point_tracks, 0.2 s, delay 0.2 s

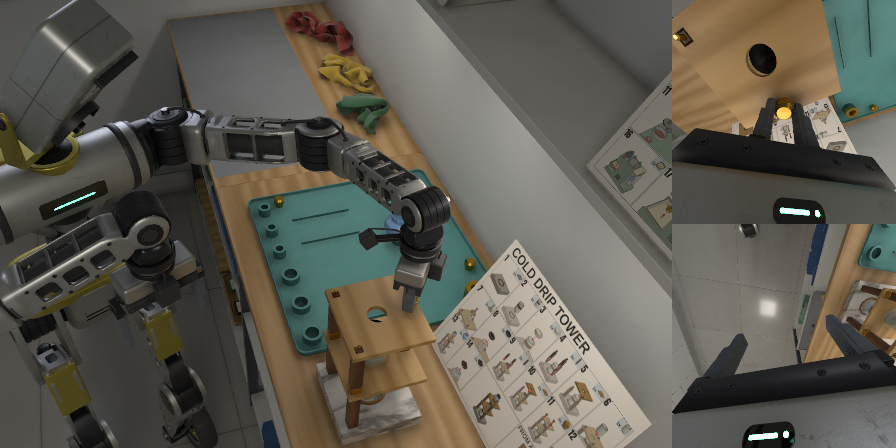R -262 144 1053, -4 72 69, 77 -42 48, 110. L 130 129 1196, -3 72 69, 35 -64 68, 25. Base. Camera 1205, 4 -72 -69
0: (151.6, 264.1, 0.970)
1: (124.2, 338.6, 1.022)
2: (200.1, 297.4, 1.084)
10: (417.9, 249.1, 1.113)
11: (413.7, 288.3, 1.211)
12: (406.6, 306.6, 1.180)
base: (0.000, 0.000, 0.000)

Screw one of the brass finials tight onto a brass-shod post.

0: (152.2, 264.5, 0.970)
1: (124.6, 338.9, 1.022)
2: (200.6, 297.7, 1.084)
10: (418.0, 251.6, 1.116)
11: (415.3, 297.9, 1.202)
12: (404.9, 300.8, 1.196)
